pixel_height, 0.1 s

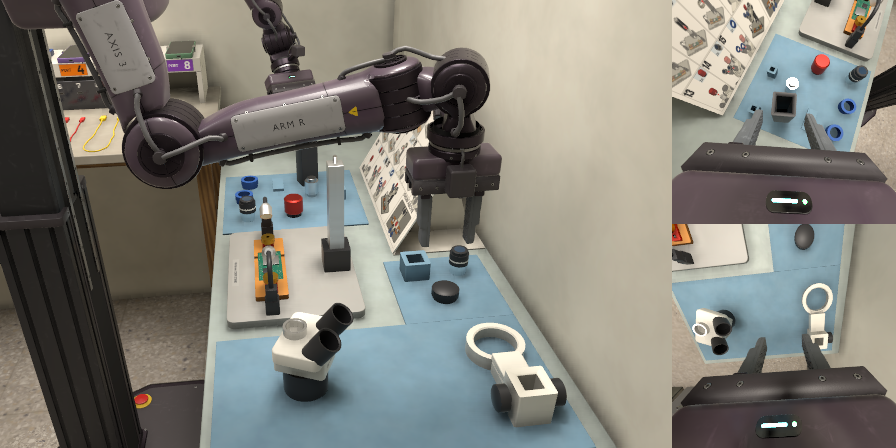R 145 418 712, 0 100 0, 99 0 12, 50. L -90 512 1407, 25 81 -53, -90 -1 -43, 60. Base. Camera 655, 0 49 87, 100 1 0

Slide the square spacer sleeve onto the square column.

L301130125500500500500 B500500500
